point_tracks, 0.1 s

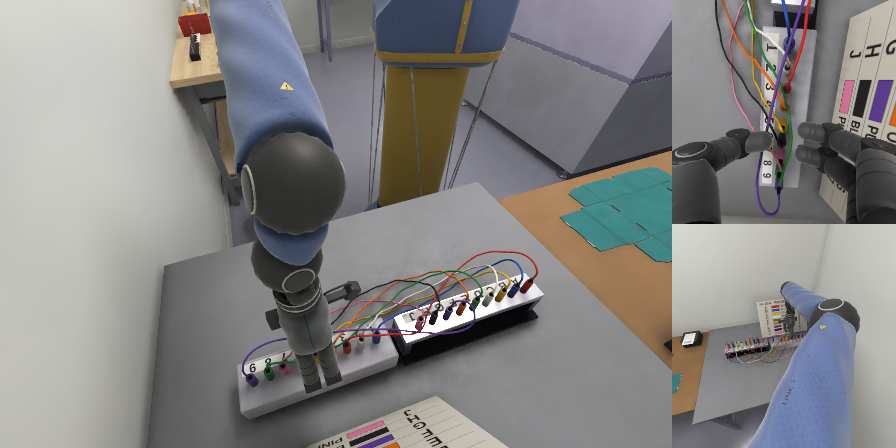R -38 214 521, 6 68 73, 31 69 -66, 28, tips 0 -26 159, 15 25 160, -15 25 160. Base. Camera 652, -5 -68 -73
0: (304.0, 314.9, 0.434)
1: (309.7, 333.6, 0.537)
2: (316.9, 360.1, 0.506)
3: (0.000, -0.026, 0.159)
4: (0.015, 0.025, 0.160)
5: (-0.015, 0.025, 0.160)
base: (0.000, 0.000, 0.000)

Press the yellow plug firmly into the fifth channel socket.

0: (304.5, 317.3, 0.441)
1: (309.6, 335.1, 0.545)
2: (316.7, 361.5, 0.513)
4: (0.015, 0.024, 0.160)
base: (0.000, 0.000, 0.001)
